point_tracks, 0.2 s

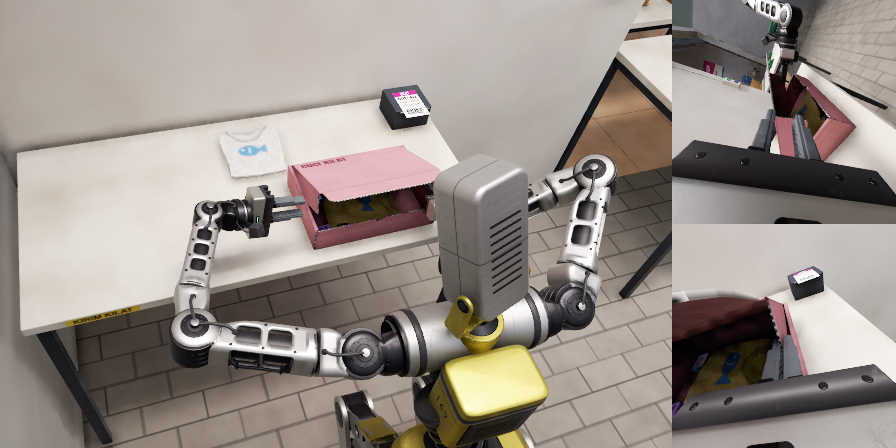R 243 -97 1521, -33 -54 77, 94 -11 32, 2. L -86 -39 1339, 88 -13 46, -19 78 60, 25. Base. Camera 1196, 9 -63 -77
0: (451.7, 210.1, 1.428)
1: (425.6, 185.9, 1.517)
2: (433.3, 185.1, 1.524)
10: (246.7, 212.6, 1.284)
11: (295.4, 213.8, 1.353)
12: (298.5, 198.0, 1.326)
base: (0.000, 0.000, 0.000)

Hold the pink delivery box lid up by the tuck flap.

0: (451.7, 210.1, 1.428)
1: (426.0, 185.8, 1.518)
2: (432.9, 185.1, 1.524)
10: (250.9, 212.3, 1.291)
11: (301.5, 213.1, 1.350)
12: (302.8, 196.2, 1.325)
